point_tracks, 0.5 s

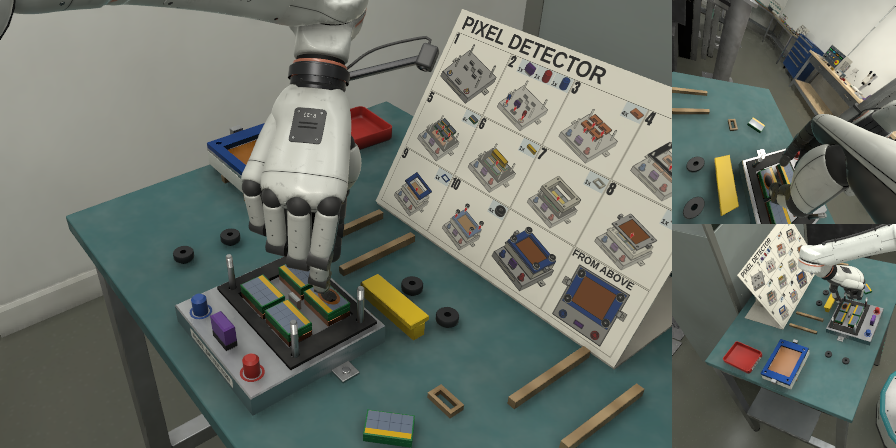R -11 44 806, 2 81 59, -21 58 -79, 17, tips 21 39 176, 22 94 178, 9 62 106, -14 57 94, -30 56 84. Base. Camera 611, -2 -81 -59
0: (322.2, 171.3, 0.736)
1: (328.7, 251.7, 0.821)
2: (321.5, 272.3, 0.792)
3: (0.021, 0.039, 0.176)
4: (0.022, 0.094, 0.178)
5: (0.009, 0.062, 0.106)
6: (-0.014, 0.057, 0.094)
7: (-0.030, 0.056, 0.084)
base: (0.000, 0.000, 0.000)

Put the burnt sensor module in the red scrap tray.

0: (322.6, 178.7, 0.740)
1: (334.3, 258.6, 0.824)
2: (315.6, 276.6, 0.799)
4: (0.021, 0.094, 0.178)
base: (0.000, 0.000, 0.001)
